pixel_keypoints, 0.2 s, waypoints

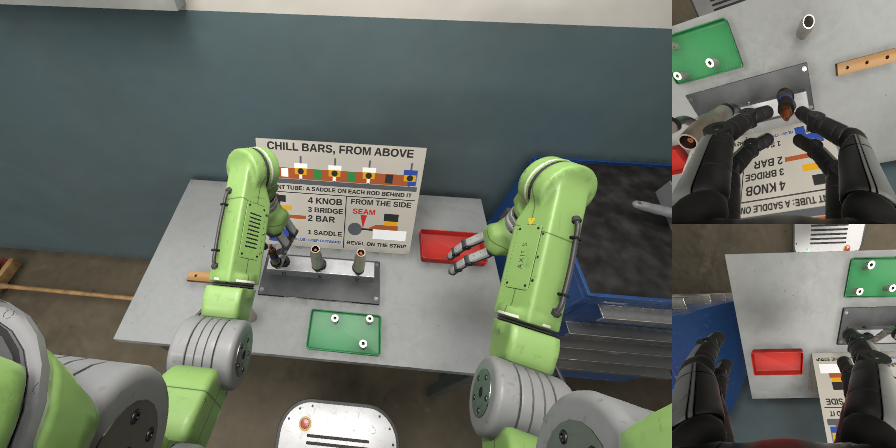R 326 89 664, 0 57 82, -100 -7 5, 126, tips 18 -74 147, 18 74 147, -18 74 147, -18 -74 147. L -151 45 769, 0 57 82, -93 -29 20, 24, tips 19 20 146, 18 -20 147, -18 -20 146, -18 19 146. Base. Head 5 55. Camera 1638, 0 -57 -82

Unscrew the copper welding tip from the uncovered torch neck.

R675515500 L431482499431520503448533495t500500500i500500500m500500500r500500500 B500500500 E501500
